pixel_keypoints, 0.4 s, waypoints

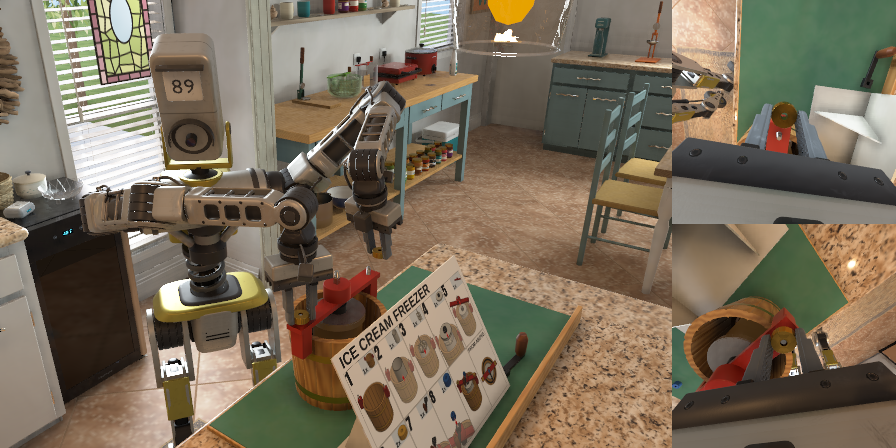R -64 164 1059, 1 91 42, -91 18 -38, 30. L 92 55 1243, 16 81 56, 75 27 -60, 31. Base. Camera 824, 0 -91 -41

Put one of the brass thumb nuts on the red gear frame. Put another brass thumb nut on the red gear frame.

R462548500475638484453632515 L534467499545539507538535492 B500500500
